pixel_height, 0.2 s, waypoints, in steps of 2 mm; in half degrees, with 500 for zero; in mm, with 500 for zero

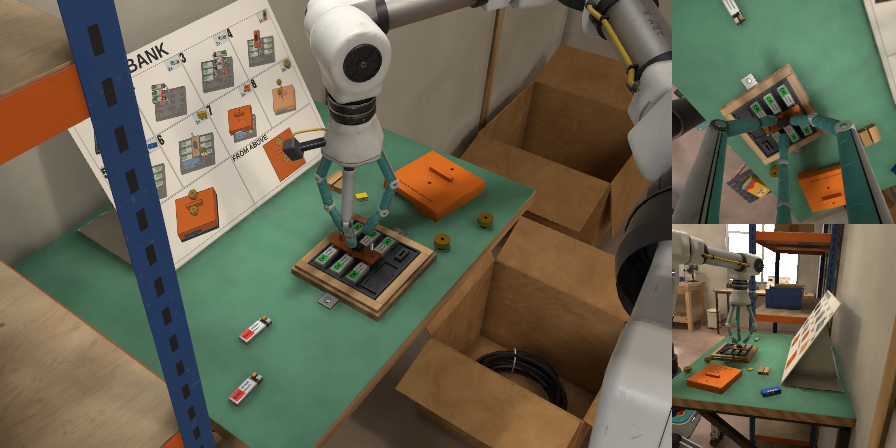R 21 670 742, 2 100 2, 16 -2 99, 24, tips 0 -19 200, 15 9 199, -17 9 199. Camera 1582, 0 66 75, 100 1 0

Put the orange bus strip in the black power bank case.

R354231456500501500502t500500500i504503501m499500500
